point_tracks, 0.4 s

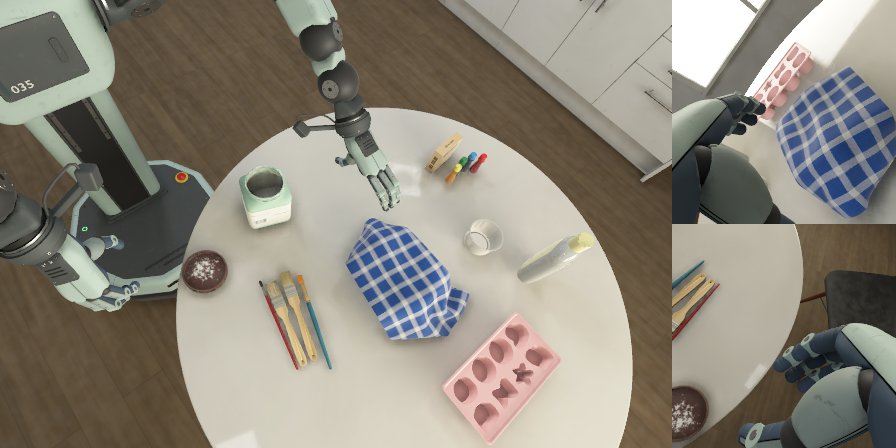R -295 57 535, 5 -2 100, 28 96 1, 48, tips 13 11 105, 18 71 106, 3 72 105, -10 72 102. L 50 -74 757, -4 52 85, -64 -67 38, 81, tips 13 31 89, 18 -110 90, 3 -111 91, -10 -111 88. Camera 833, 12 -42 -90
0: (55.0, 279.2, 0.415)
1: (114.7, 240.9, 0.534)
2: (128.9, 288.1, 0.535)
3: (0.013, 0.011, 0.105)
4: (0.018, 0.071, 0.106)
5: (0.003, 0.072, 0.105)
6: (-0.010, 0.072, 0.102)
10: (367.2, 142.6, 0.655)
11: (343.8, 169.5, 0.776)
12: (378.1, 201.8, 0.738)
13: (0.013, 0.031, 0.089)
14: (0.018, -0.110, 0.090)
15: (0.003, -0.111, 0.091)
16: (-0.010, -0.111, 0.088)

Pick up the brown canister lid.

0: (29.4, 307.6, 0.446)
1: (105.5, 243.8, 0.547)
2: (116.6, 287.8, 0.567)
3: (0.013, 0.008, 0.105)
4: (0.018, 0.070, 0.106)
5: (0.003, 0.071, 0.105)
6: (-0.010, 0.071, 0.102)
10: (315.7, 153.7, 0.623)
11: (300.0, 176.2, 0.746)
12: (328.4, 214.6, 0.709)
13: (0.012, 0.031, 0.089)
15: (0.004, -0.110, 0.091)
